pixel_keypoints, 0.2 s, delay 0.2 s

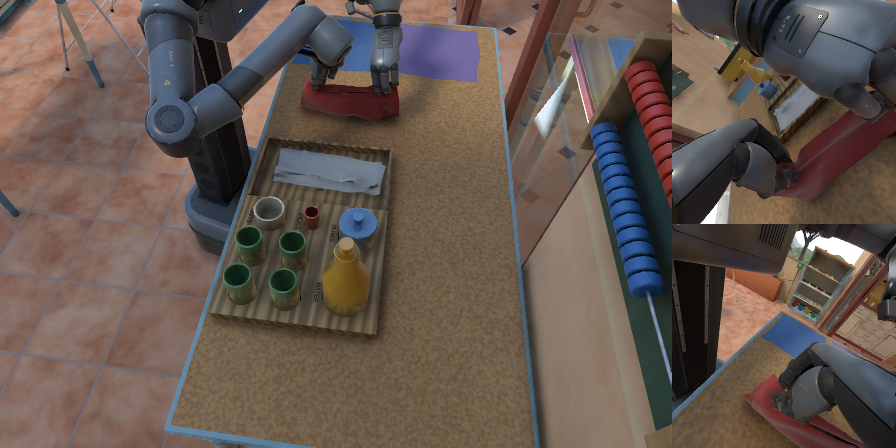R -46 -348 1170, -19 55 81, 15 -80 58, 0, tips 22 39 123, 24 55 123, 6 50 120, -13 40 67. L 115 -332 1149, 17 59 79, 13 -81 57, 0, tips 23 -39 124, 24 -55 123, 6 -49 120, -13 -40 67. Base. Camera 836, 0 -59 -81

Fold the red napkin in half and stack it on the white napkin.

R482250499476316499477308499t500505498i500495498m500499499r500500500 L540255499543314500543323500t501495499i499506498m500500500r500500501 B500500500
